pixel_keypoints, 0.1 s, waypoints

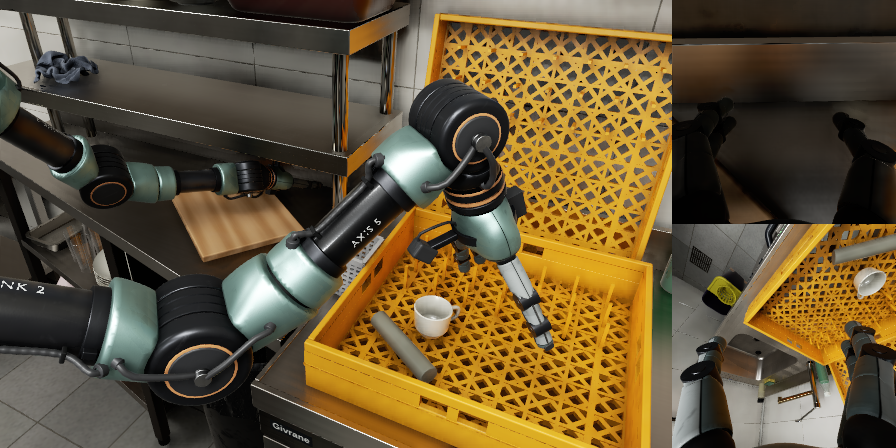R 195 81 619, 36 73 58, -30 -50 81, 126, tips 0 -75 146, 12 74 147, -12 74 147. L -104 -123 1437, 43 -7 90, 87 30 -39, 110, tips 0 64 146, 12 -62 147, -12 -63 146. Camera 1584, 0 -85 -53

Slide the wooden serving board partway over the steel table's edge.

R644489500 L439435509480451510443433508t500499500i500500500m500500500
